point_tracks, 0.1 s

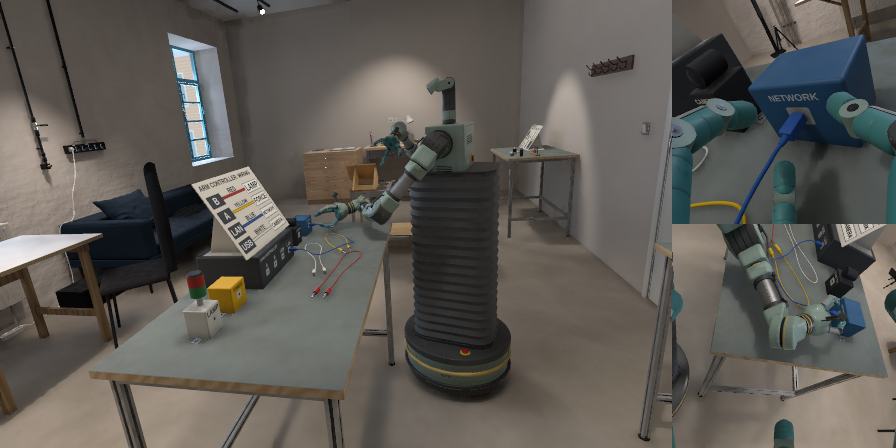R 268 -377 2045, -39 71 -59, -87 -7 50, 142, tips 0 -82 147, 71 41 147, -71 41 147. L -81 -35 1913, -91 29 -29, -37 -31 88, 57, tips 0 42 149, 26 -15 146, -32 -18 147. Base. Camera 546, -9 -96 -27
0: (391.4, 140.1, 2.116)
1: (398.9, 152.7, 2.005)
2: (370.9, 153.4, 2.085)
3: (0.000, -0.082, 0.147)
4: (0.071, 0.041, 0.147)
5: (-0.071, 0.041, 0.147)
10: (340.5, 209.6, 1.947)
11: (316.4, 214.0, 1.947)
12: (321.5, 218.4, 1.879)
13: (0.000, 0.042, 0.149)
14: (0.026, -0.015, 0.146)
15: (-0.032, -0.018, 0.147)
base: (0.000, 0.000, 0.000)

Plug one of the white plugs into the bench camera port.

0: (391.4, 140.1, 2.115)
1: (399.0, 152.7, 2.005)
2: (371.0, 153.4, 2.085)
10: (340.9, 202.1, 1.935)
11: (317.2, 207.5, 1.920)
12: (323.1, 213.6, 1.872)
13: (0.000, 0.031, 0.147)
14: (0.027, -0.015, 0.147)
15: (-0.027, -0.015, 0.147)
base: (0.000, 0.000, 0.001)
